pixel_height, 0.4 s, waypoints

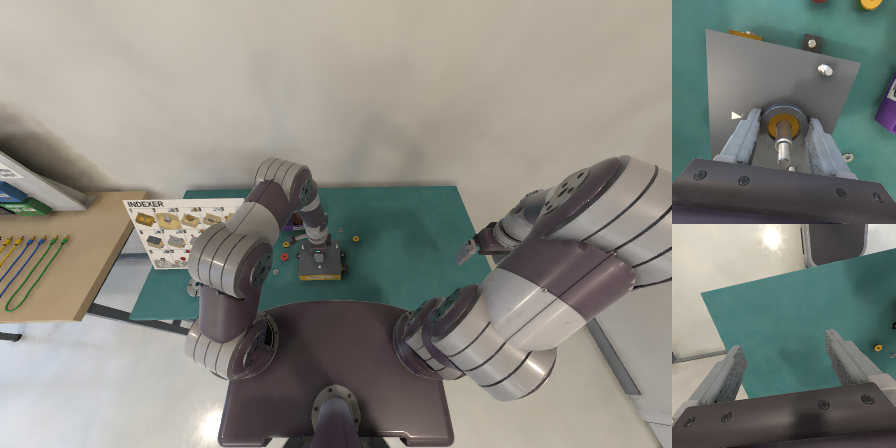R 391 568 255, 0 100 0, -100 0 0, 94. L -65 793 384, -1 100 1, -3 -1 100, 54. Base. Head 0 57. Camera 873, 0 84 54, 100 0 0

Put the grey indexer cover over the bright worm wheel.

R478257305 L319252074500500500491 B500500500
